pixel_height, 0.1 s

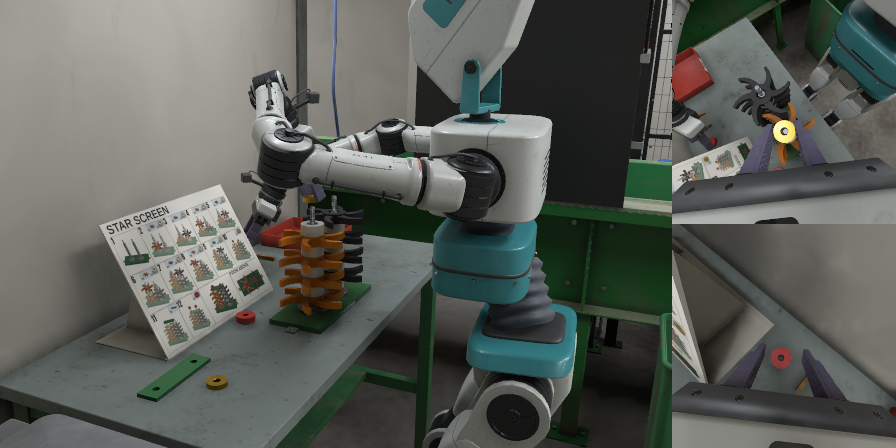R -259 566 1697, -49 87 -8, -16 0 99, 68. L -51 337 1433, 33 91 27, 63 0 -77, 39. Base. Camera 630, 0 27 96, 100 -1 0

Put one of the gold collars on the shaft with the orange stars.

R238252063 L311196284500500500462 B500500500
